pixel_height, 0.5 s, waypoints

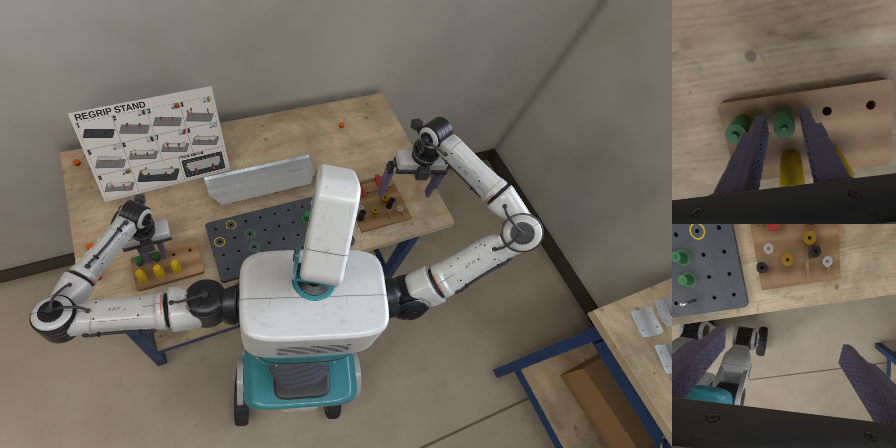R 357 1034 699, 0 100 0, 100 0 8, 128. L -360 1305 569, 0 100 0, 93 0 36, 36. Base. Camera 1328, 13 87 48, 99 -15 0

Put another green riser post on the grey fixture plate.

R404190295 L154255023501500500466 B500500500
